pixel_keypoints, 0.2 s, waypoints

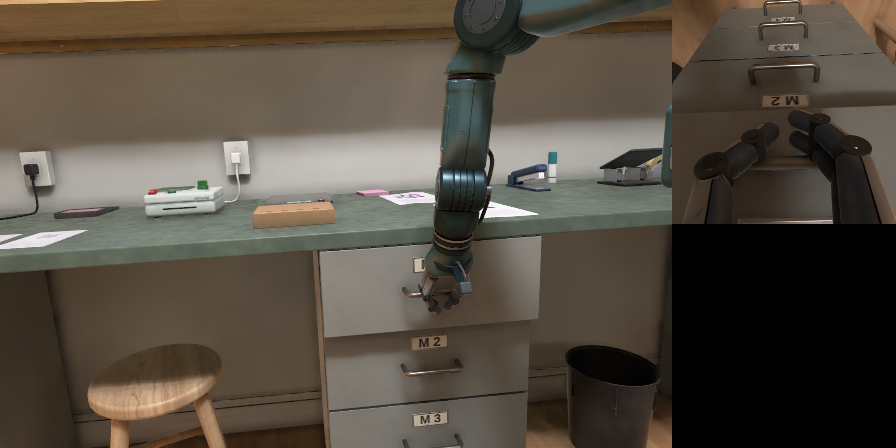R 186 140 734, 2 84 54, -99 7 -7, 6, tips 0 -11 122, 10 10 123, -10 10 124. Camera 336, -5 -98 -18

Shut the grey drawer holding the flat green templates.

R612533506608615505597616506t500500500i500500500m500499499
